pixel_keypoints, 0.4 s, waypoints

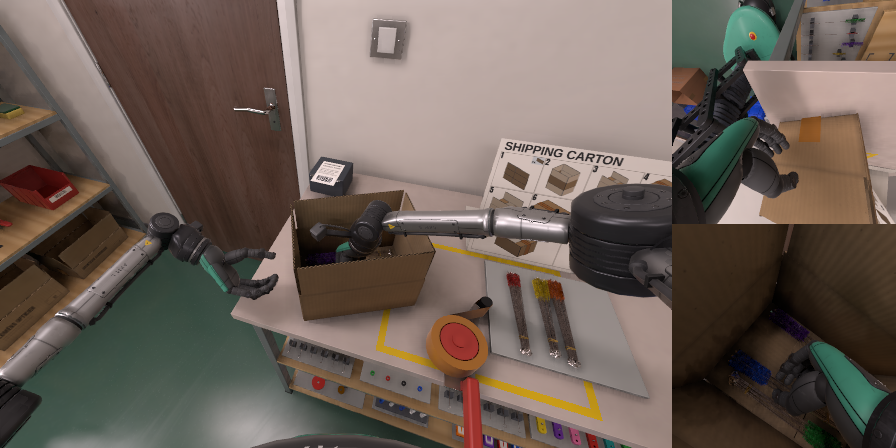R 20 147 673, -6 95 30, -23 -31 92, 13, tips 15 32 124, 21 59 126, 4 59 125, -12 57 122, -28 57 109. L -143 95 608, 99 -9 13, -6 -97 -23, 36, tips 15 -21 124, 21 -72 125, 4 -72 125, -12 -73 122, -28 -74 109. Base. Head 0 45. Camera 1434, 0 -69 -72

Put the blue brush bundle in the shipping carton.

R511520499509593505506585495t500499500i500501500m500501500r500501500l500500501 L377573501434547501436579500t500500500i500500500m500500500r500500500l500500500
